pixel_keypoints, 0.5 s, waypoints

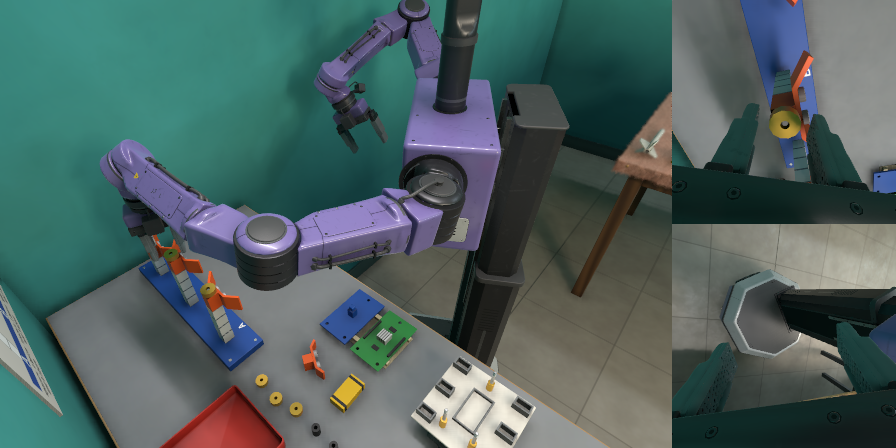R 96 -238 1156, 52 71 47, 78 -17 -60, 94. L -360 54 847, 6 76 64, 92 -29 27, 46. Base. Camera 758, -6 -76 -64

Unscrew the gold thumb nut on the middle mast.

R511326500 L313474506338538498329542513 B500500500
